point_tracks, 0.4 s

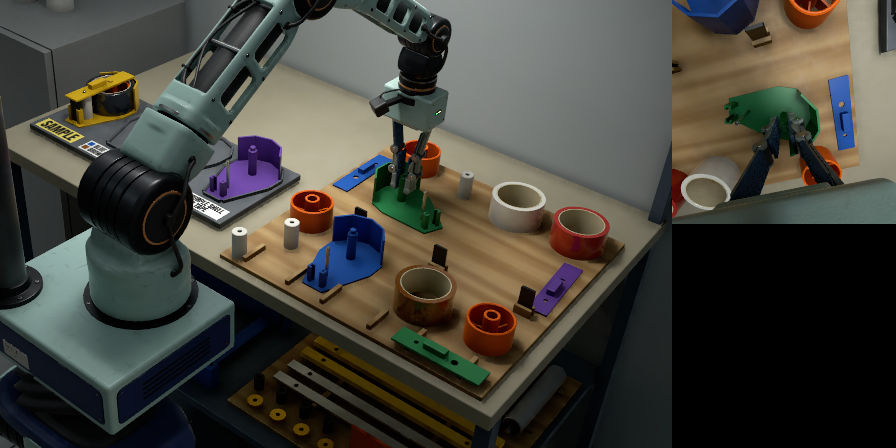R 122 -80 1708, -8 82 56, -79 -39 47, 15. Base. Camera 954, 7 -82 -57
0: (411.4, 118.6, 1.640)
1: (411.2, 181.6, 1.700)
2: (395.2, 174.4, 1.716)
base: (0.000, 0.000, 0.000)

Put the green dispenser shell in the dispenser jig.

0: (408.5, 82.1, 1.605)
1: (405.3, 146.4, 1.668)
2: (395.5, 141.9, 1.678)
